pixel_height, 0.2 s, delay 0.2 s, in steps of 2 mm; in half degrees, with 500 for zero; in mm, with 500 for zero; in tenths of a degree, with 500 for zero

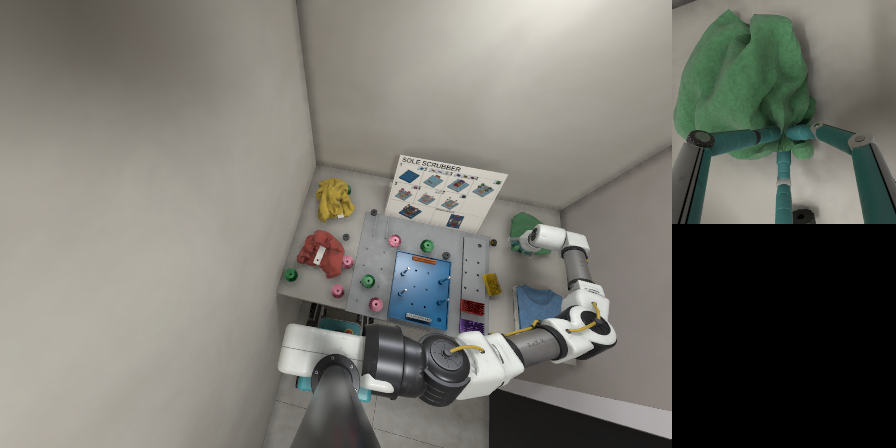R 792 1105 387, 33 92 23, -69 40 -60, 5, tips 0 -9 199, 8 5 199, -8 4 199. Base. Camera 1921, -1 92 40, 100 1 0

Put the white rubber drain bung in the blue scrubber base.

R523241419500500500498t500500501i499500500m501500500 B500500500
